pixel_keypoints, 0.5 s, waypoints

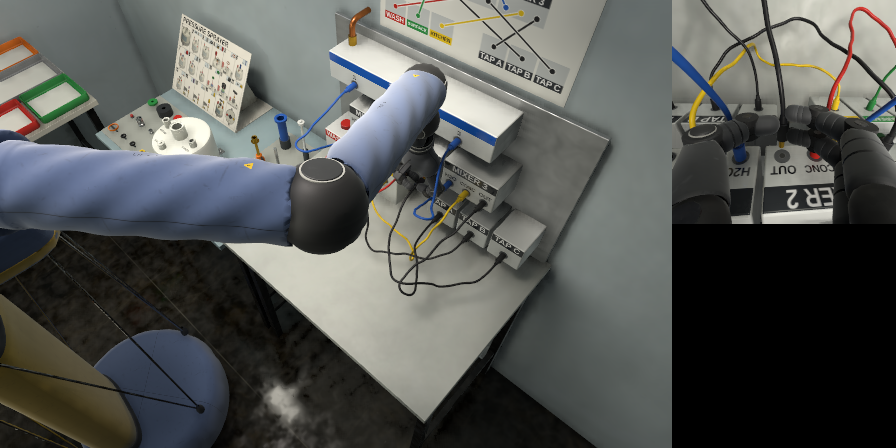R 203 -97 1231, 11 45 89, -72 -59 38, 6, tips 0 -17 159, 15 10 161, -15 14 161. Base. Camera 1961, -6 -60 -80

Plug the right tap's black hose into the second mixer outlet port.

R581400501582443502576437500t500504498i500496498m500496498 B500500500
